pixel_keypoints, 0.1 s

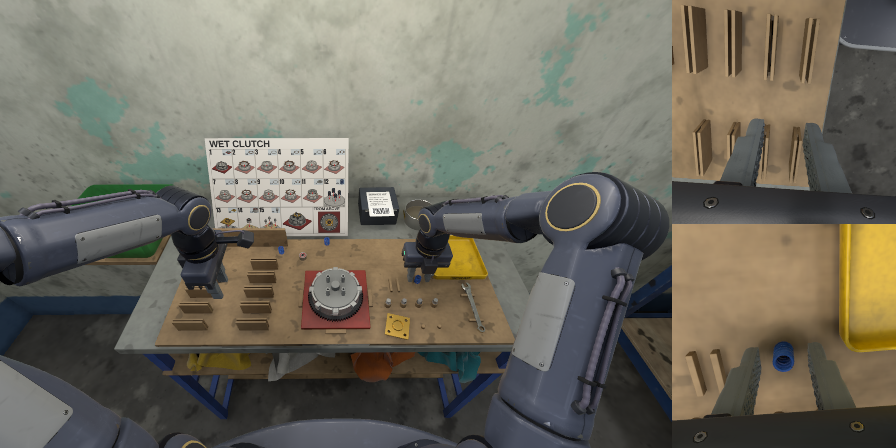R 225 143 817, 0 69 72, 100 0 0, 36. L -251 133 648, 0 69 72, 1 72 -69, 30. Base. Camera 723, 0 -70 -72

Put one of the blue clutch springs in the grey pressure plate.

R591535500576577500586577500 L366538500 B500500500
